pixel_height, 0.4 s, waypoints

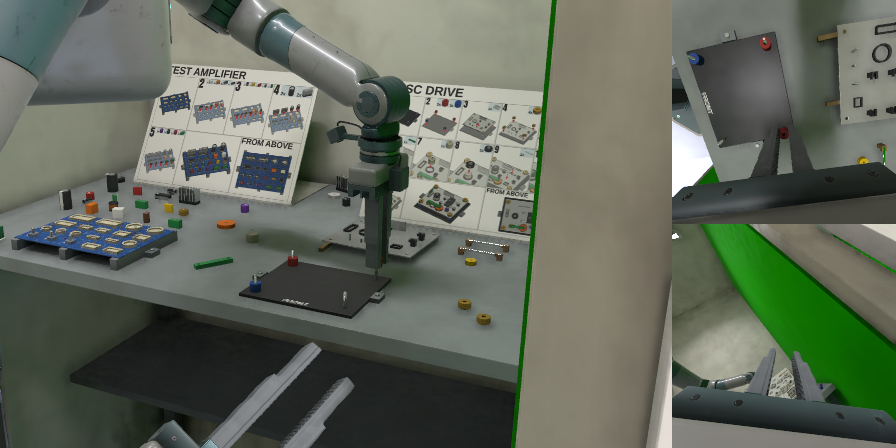R -9 343 619, 64 -46 61, 70 69 -21, 30. L 72 467 1233, 0 100 0, 47 -1 88, 17. Base. Camera 512, 0 31 95, 100 -1 0

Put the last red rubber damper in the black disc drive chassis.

R322374169 L376257045500500500483 B500500500
